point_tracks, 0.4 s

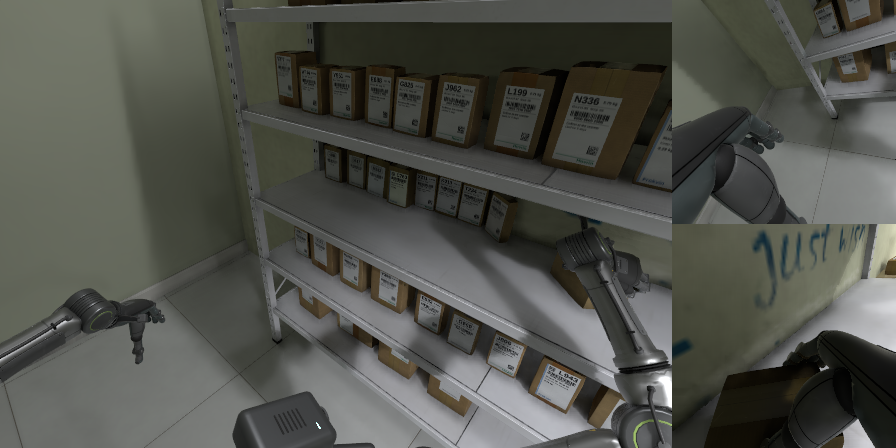R 656 117 872, 22 30 93, 95 15 -27, 111, tips 19 -8 148, 25 118 149, 5 122 149, -15 136 138, -33 115 126. L -517 314 964, 2 85 52, 4 52 -85, 114, tips 18 13 147, 25 -124 148, 5 -124 149, -15 -125 145, -33 -123 122. Camera 1515, -2 -85 -52
0: (622.4, 259.9, 0.761)
1: (566.8, 265.0, 0.890)
2: (626.9, 274.5, 0.855)
3: (0.019, -0.008, 0.148)
4: (0.025, 0.118, 0.149)
5: (0.005, 0.122, 0.149)
6: (-0.015, 0.136, 0.138)
7: (-0.033, 0.115, 0.126)
10: (134.9, 304.5, 0.901)
11: (137.8, 356.7, 0.906)
12: (158.0, 317.9, 1.021)
13: (0.018, 0.013, 0.147)
14: (0.025, -0.124, 0.148)
15: (0.005, -0.124, 0.149)
16: (-0.015, -0.125, 0.145)
17: (-0.033, -0.123, 0.122)

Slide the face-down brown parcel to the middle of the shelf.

0: (591.9, 263.9, 0.754)
1: (538.0, 270.5, 0.875)
2: (587.3, 273.8, 0.862)
3: (0.017, 0.009, 0.151)
4: (0.025, 0.107, 0.150)
5: (0.005, 0.116, 0.150)
10: (134.6, 304.6, 0.901)
11: (137.7, 356.8, 0.906)
12: (157.9, 318.0, 1.021)
